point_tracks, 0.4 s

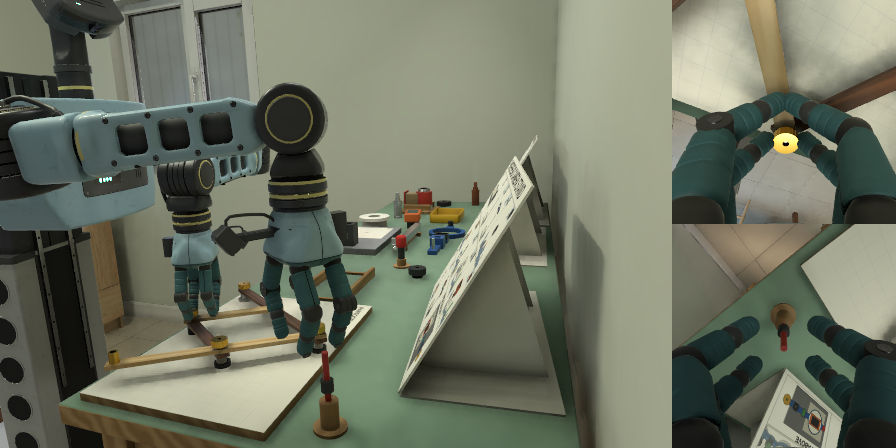R -30 113 517, 5 98 20, -53 -14 83, 35, tips 19 -26 131, 19 26 131, -19 26 131, -19 -27 131. L -222 139 800, 5 98 21, 4 20 -98, 0, tips 18 6 130, 19 -5 131, -19 -15 131, -19 18 131. Base. Camera 326, -5 -98 -20
0: (299.2, 219.0, 0.494)
1: (319.7, 337.6, 0.494)
2: (294.5, 320.9, 0.541)
3: (0.019, -0.026, 0.131)
4: (0.019, 0.026, 0.131)
5: (-0.019, 0.026, 0.131)
6: (-0.019, -0.027, 0.131)
10: (193.1, 236.6, 0.775)
11: (199.9, 309.3, 0.790)
12: (202.6, 304.7, 0.810)
13: (0.018, 0.006, 0.130)
14: (0.019, -0.005, 0.131)
15: (-0.019, -0.015, 0.131)
16: (-0.019, 0.018, 0.131)
base: (0.000, 0.000, 0.000)

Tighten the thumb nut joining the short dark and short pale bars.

0: (299.3, 219.1, 0.494)
1: (319.7, 337.7, 0.494)
2: (294.6, 321.1, 0.540)
10: (192.0, 237.3, 0.769)
11: (196.6, 310.6, 0.784)
12: (203.4, 306.0, 0.803)
13: (0.018, -0.003, 0.126)
14: (0.019, 0.011, 0.122)
15: (-0.019, 0.001, 0.124)
16: (-0.019, 0.002, 0.124)
